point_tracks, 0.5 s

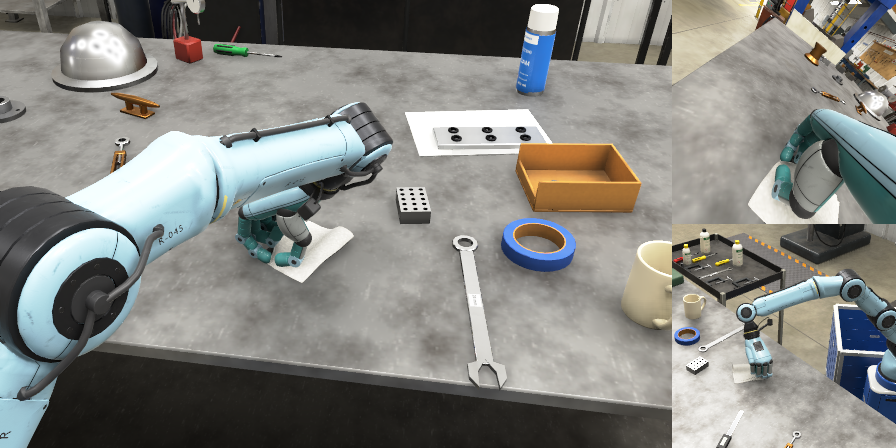R -97 59 957, -1 81 58, -92 -24 32, 0, tips 20 41 128, 22 65 130, 7 52 88, -12 48 79, -26 46 71. Camera 1500, 0 -82 -58
0: (267.9, 195.9, 0.888)
1: (277.6, 263.0, 0.954)
2: (266.2, 259.6, 0.961)
3: (0.020, 0.041, 0.128)
4: (0.022, 0.065, 0.130)
5: (0.007, 0.052, 0.088)
6: (-0.012, 0.048, 0.079)
7: (-0.026, 0.046, 0.071)

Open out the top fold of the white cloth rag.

0: (268.1, 196.2, 0.888)
1: (277.7, 263.2, 0.955)
2: (266.2, 259.9, 0.961)
3: (0.021, 0.049, 0.126)
4: (0.023, 0.056, 0.127)
6: (-0.012, 0.048, 0.078)
7: (-0.025, 0.046, 0.071)
